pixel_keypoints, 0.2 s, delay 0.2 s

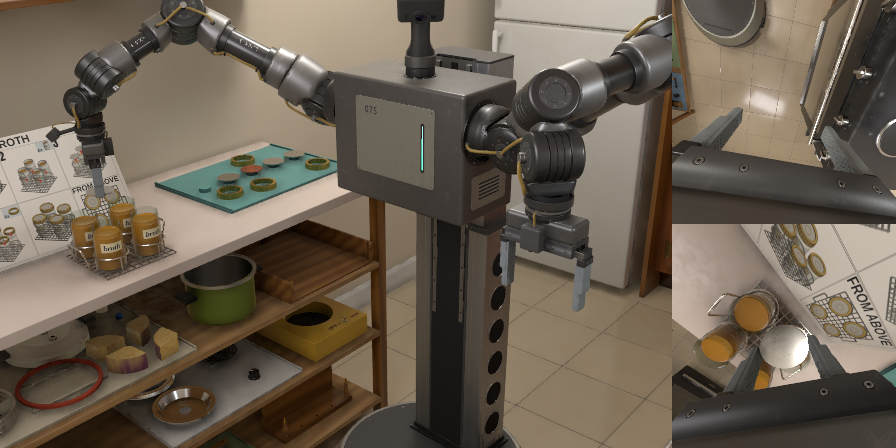R -557 -87 1897, 3 92 39, -30 -36 88, 64. L 308 96 1204, 4 92 39, 70 26 -66, 110. Base. Camera 801, -4 -92 -39

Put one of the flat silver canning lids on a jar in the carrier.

R240393481249476483248459481 L709484500 B500500500
